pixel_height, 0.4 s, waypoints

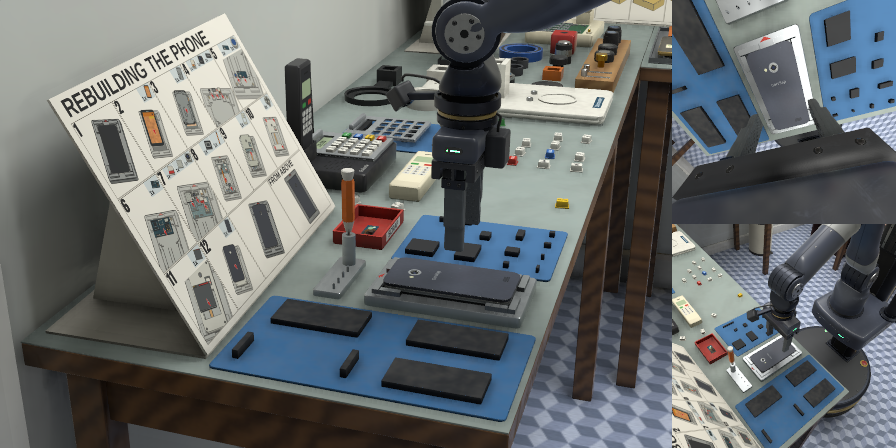R 134 450 1042, 0 100 0, 34 0 94, 67. Base. Camera 537, -1 39 92, 100 2 0

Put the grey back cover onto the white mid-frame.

R475194125500500500515 B500500500
